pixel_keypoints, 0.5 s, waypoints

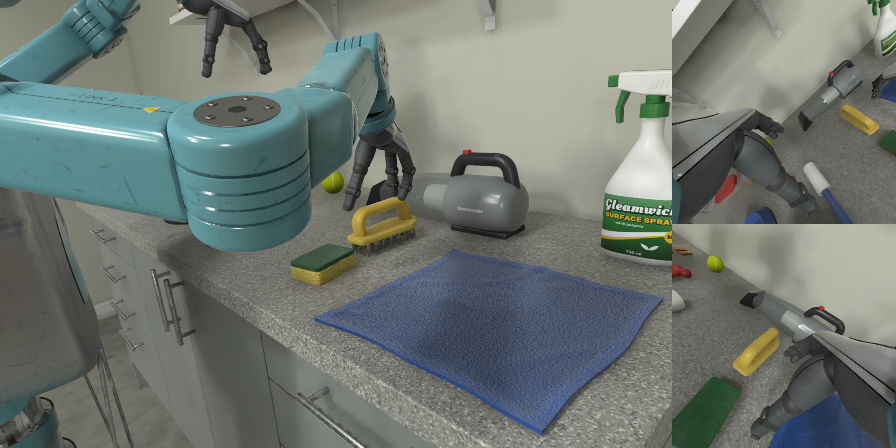R 60 -43 698, -14 90 42, 70 -21 68, 96, tips 15 -12 123, 21 106 124, 4 106 125. L -176 -278 798, 11 95 29, -77 26 -58, 96, tips 15 12 123, 21 -106 124, 4 -106 125. Camera 291, -11 -95 -29

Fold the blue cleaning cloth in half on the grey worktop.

R569366550538488542584466533 L389157498
